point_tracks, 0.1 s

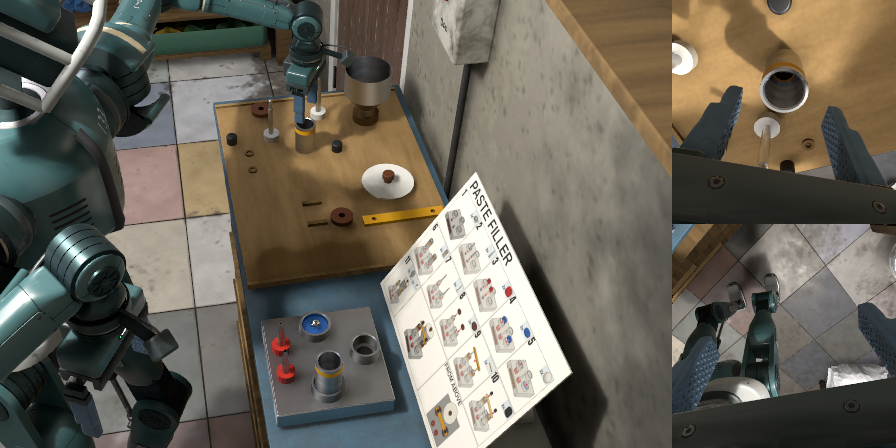R -253 185 988, -3 71 71, -30 67 -68, 110. L -64 -247 1807, -4 71 71, -33 66 -68, 64. Base. Camera 1227, 3 -71 -71
0: (99.4, 317.8, 0.903)
1: (141.7, 340.0, 1.032)
2: (88.7, 429.7, 0.944)
10: (305.6, 58.4, 1.722)
11: (297.8, 117.6, 1.778)
12: (311.8, 95.3, 1.835)
base: (0.000, 0.000, 0.000)

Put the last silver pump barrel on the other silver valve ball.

0: (99.5, 317.8, 0.903)
1: (141.8, 339.9, 1.032)
2: (88.8, 429.6, 0.944)
10: (305.4, 67.3, 1.737)
11: (297.7, 125.7, 1.794)
12: (311.5, 103.3, 1.850)
